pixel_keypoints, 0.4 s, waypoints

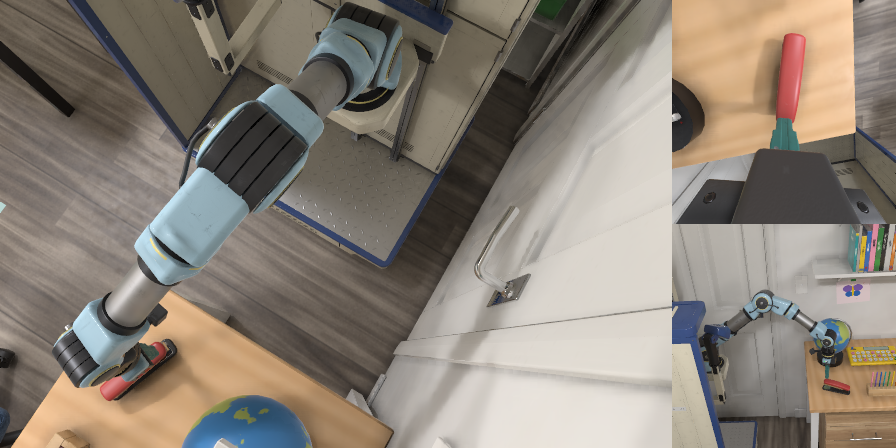R -327 227 964, 1 22 97, -65 -74 17, 0. Camera 1818, 0 -22 -97

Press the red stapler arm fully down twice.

R279683428318706433298663441
